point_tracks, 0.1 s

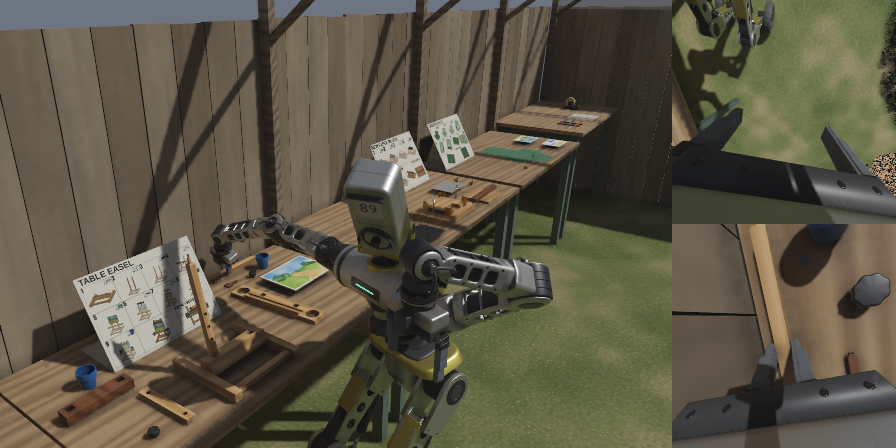R -443 182 2230, -6 69 73, 78 48 -39, 21. L 149 255 1047, 0 93 38, 61 30 -74, 110. Base. Camera 1036, 0 -93 -38
0: (222.5, 248.8, 2.143)
1: (221.6, 265.6, 2.238)
2: (228.7, 270.8, 2.222)
10: (417.2, 302.6, 1.001)
11: (439.4, 375.0, 0.999)
12: (390.4, 342.1, 1.095)
base: (0.000, 0.000, 0.000)

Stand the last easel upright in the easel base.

0: (222.3, 249.2, 2.144)
1: (223.3, 267.4, 2.235)
2: (226.8, 269.9, 2.227)
10: (416.8, 302.3, 1.002)
11: (439.1, 374.7, 0.999)
12: (390.1, 341.8, 1.095)
